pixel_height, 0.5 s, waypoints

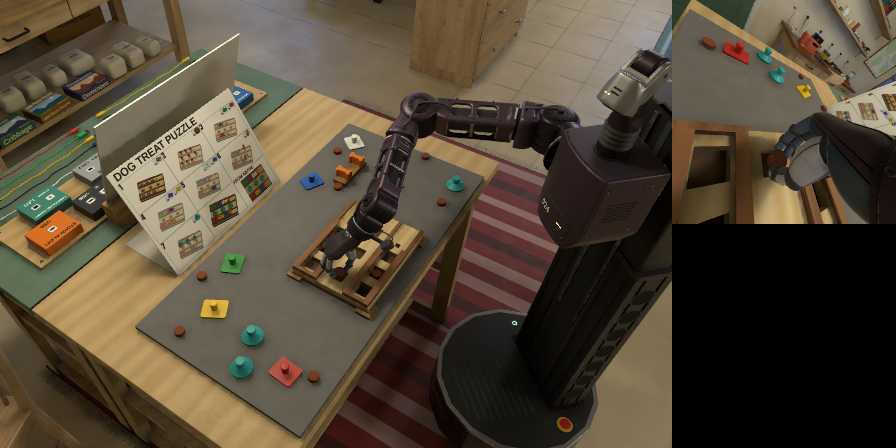R 7 1061 839, 0 100 0, -96 0 -29, 18, tips 13 24 104, 20 55 105, 5 55 105, -8 35 48, -18 34 43. Base. Camera 1120, 0 73 68, 100 0 0

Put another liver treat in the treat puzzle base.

R338271053500500500486t500501500i500500500m500500500r500501500l500501500 B500500500
